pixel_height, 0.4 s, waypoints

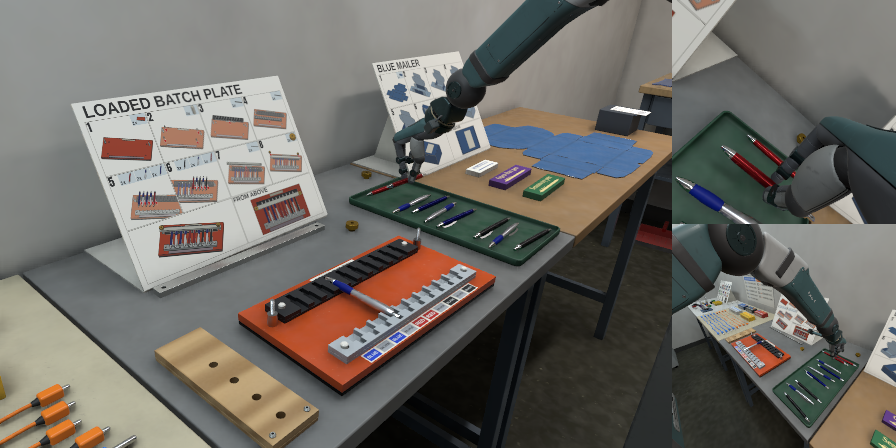R 174 397 1117, 2 100 1, -67 1 74, 1, tips 16 33 125, 17 53 126, 7 43 68. Base. Camera 460, 2 42 91, 100 -5 0

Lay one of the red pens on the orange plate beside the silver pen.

R402172097470533509499t501507498i500499499 B500500500
